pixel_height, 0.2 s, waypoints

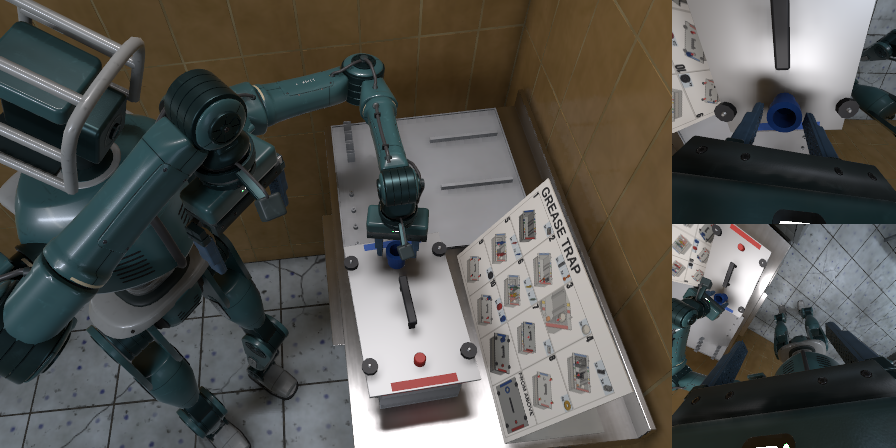R -152 581 392, 0 100 0, -59 0 -80, 110. L 53 958 583, 1 100 1, -99 0 13, 55. Base. Camera 1144, -6 83 56, 100 7 0

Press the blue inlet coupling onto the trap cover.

R249229562 L395243207500500500524 B500500500
